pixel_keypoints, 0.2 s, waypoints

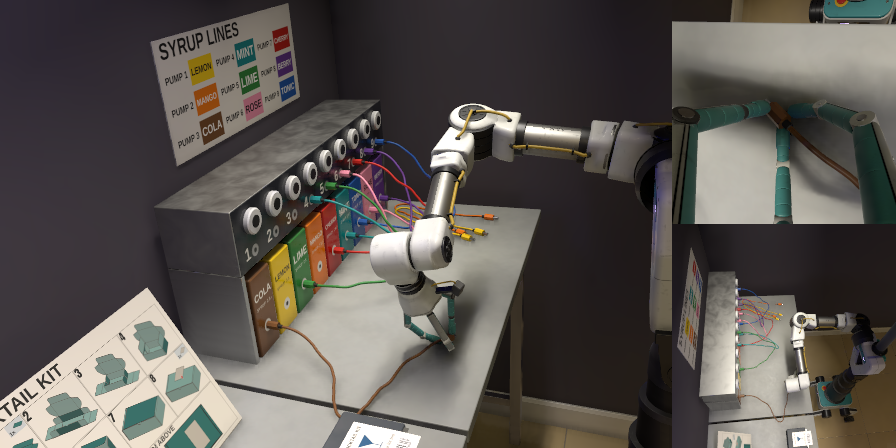R 228 242 1344, 43 64 64, -59 73 -34, 20, tips 0 -23 199, 11 5 199, -12 6 199. Base. Camera 1681, -10 -91 -41

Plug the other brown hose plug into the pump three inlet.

R589625502613662501604681503t500500500i500501500m500502500 B500500500
